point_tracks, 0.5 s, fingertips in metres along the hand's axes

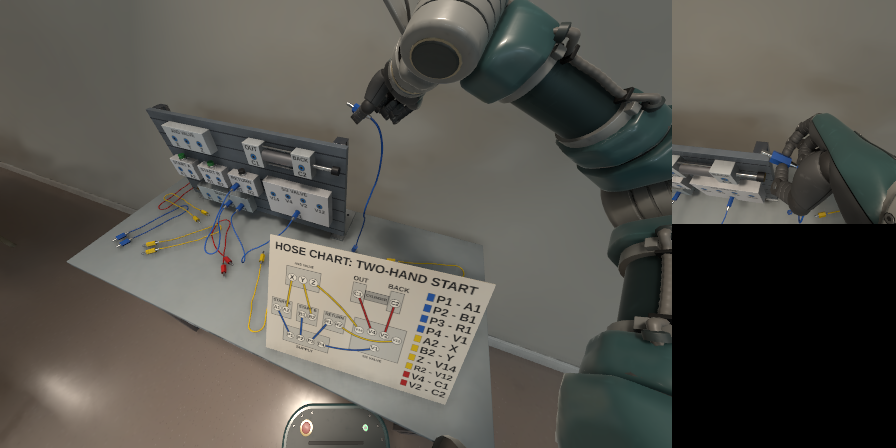R 45 -193 407, -52 30 80, 52 -63 58, 3, tips 18 34 106, 18 59 108, 7 45 63, -10 43 56, -22 42 51. Base. Head 0 48. Camera 1378, 0 -67 -74
0: (411.8, 57.7, 0.311)
1: (356.5, 119.0, 0.401)
2: (362.3, 114.4, 0.414)
3 thumb: (0.018, 0.034, 0.106)
4 index: (0.018, 0.059, 0.108)
5 middle: (0.007, 0.045, 0.063)
6 ring: (-0.010, 0.043, 0.056)
7 little: (-0.022, 0.042, 0.051)
base: (0.000, 0.000, 0.000)
head: (-0.001, 0.836)

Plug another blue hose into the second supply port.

0: (410.3, 58.4, 0.312)
1: (356.0, 119.2, 0.402)
2: (361.0, 115.2, 0.414)
3 thumb: (0.018, 0.037, 0.104)
4 index: (0.019, 0.055, 0.106)
6 ring: (-0.011, 0.042, 0.056)
7 little: (-0.021, 0.041, 0.051)
